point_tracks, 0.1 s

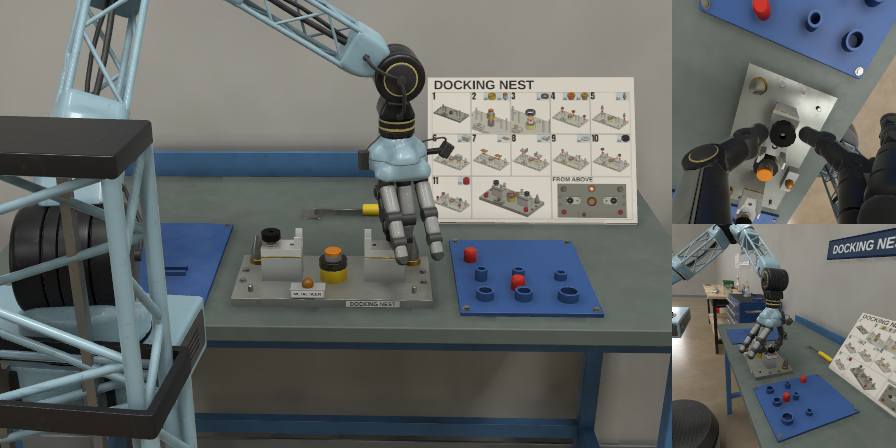R 102 12 1600, 2 92 40, 27 38 -88, 39, tips 0 -32 176, 30 119 162, 0 30 178, -30 121 160. Base. Camera 750, -1 -92 -40
0: (395.2, 164.3, 1.551)
1: (389.0, 223.4, 1.626)
2: (400.1, 236.7, 1.574)
3: (0.000, -0.032, 0.176)
4: (0.030, 0.119, 0.162)
5: (0.000, 0.030, 0.178)
6: (-0.030, 0.121, 0.160)
base: (0.000, 0.000, 0.000)

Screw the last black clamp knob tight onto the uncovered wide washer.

0: (395.8, 163.7, 1.552)
1: (383.1, 224.2, 1.620)
2: (407.0, 234.5, 1.580)
3: (0.000, -0.033, 0.176)
4: (0.030, 0.125, 0.157)
5: (0.000, 0.029, 0.178)
6: (-0.030, 0.125, 0.157)
